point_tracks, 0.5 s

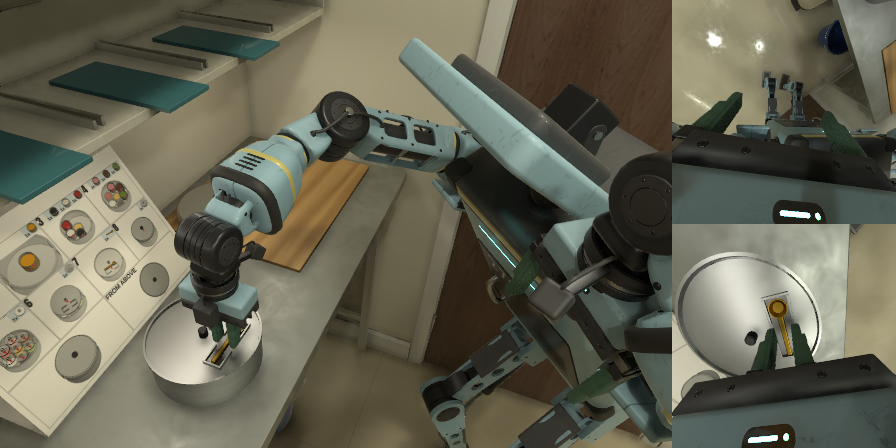R -183 188 768, -4 78 63, 92 27 -27, 21. L 217 114 472, -10 63 77, -27 -76 59, 110. Base. Camera 1582, 4 -78 -63
0: (216.4, 285.6, 0.693)
1: (214.8, 331.4, 0.774)
2: (236.0, 339.6, 0.763)
10: (613.4, 268.8, 0.380)
11: (515.1, 281.3, 0.510)
12: (584.5, 396.5, 0.433)
base: (0.000, 0.000, 0.000)

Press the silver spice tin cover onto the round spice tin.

0: (233.5, 240.5, 0.741)
1: (223.2, 287.8, 0.822)
2: (257.5, 295.3, 0.811)
10: (613.9, 268.8, 0.380)
11: (515.5, 281.3, 0.511)
12: (584.9, 396.4, 0.434)
